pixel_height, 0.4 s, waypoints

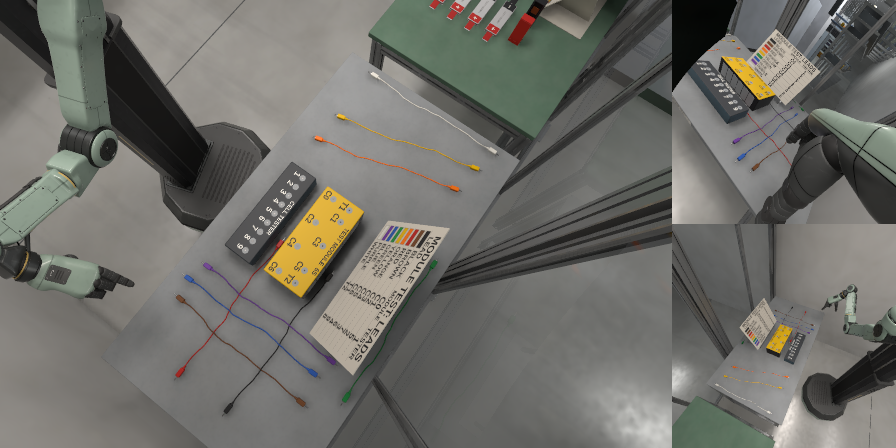R -566 1008 97, 0 100 0, 95 0 -30, 81, tips 20 -13 147, 20 121 150, 8 53 95, -14 48 82. Base. Camera 1289, 0 98 22, 100 0 0

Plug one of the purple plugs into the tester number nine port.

R107278270499496499492t500507501i500494500m500500494r500500498
